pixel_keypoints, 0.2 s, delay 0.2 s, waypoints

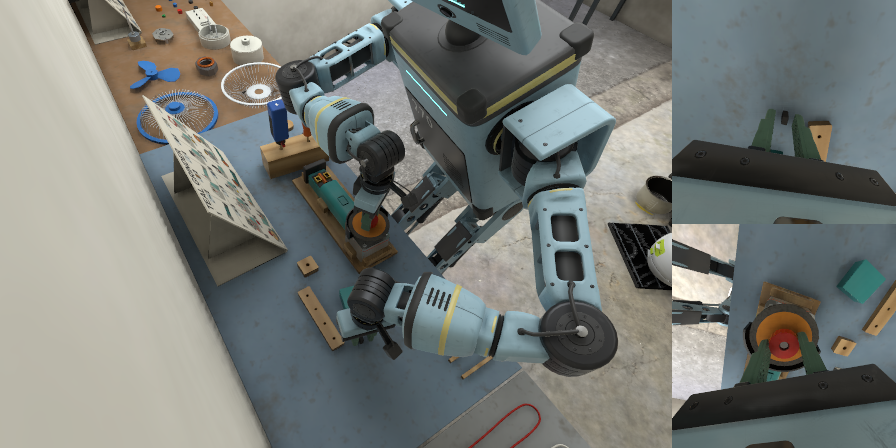R 81 -13 926, -3 59 81, -46 71 -53, 38. L 57 247 858, -3 60 80, -96 21 -19, 25. Base. Camera 861, 3 -59 -81

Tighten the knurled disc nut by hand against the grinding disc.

R539440503540482498525499509 L530635499515671500535663500 B500500500
